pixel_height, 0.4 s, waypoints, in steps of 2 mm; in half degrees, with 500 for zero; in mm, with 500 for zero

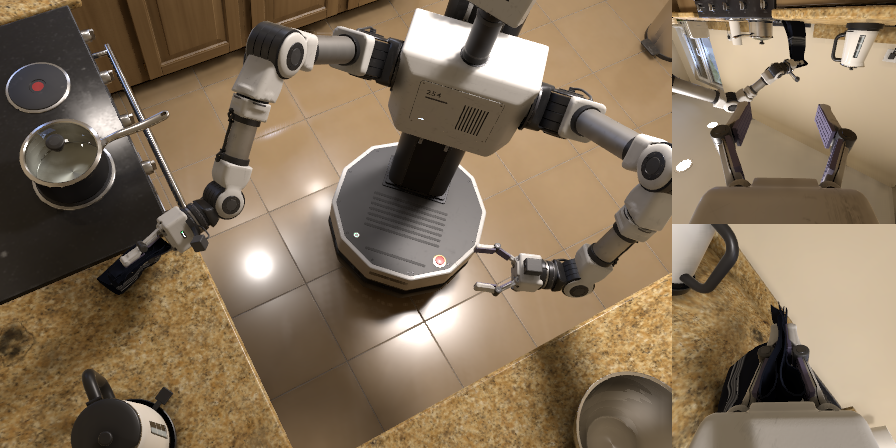R -304 1180 448, -77 4 -63, -39 -82 42, 4. L 413 1286 499, -100 0 9, -9 0 -100, 77. Camera 2317, 7 91 42, 100 -8 0

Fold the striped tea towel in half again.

R159303534507500495502 L477266516500500500500
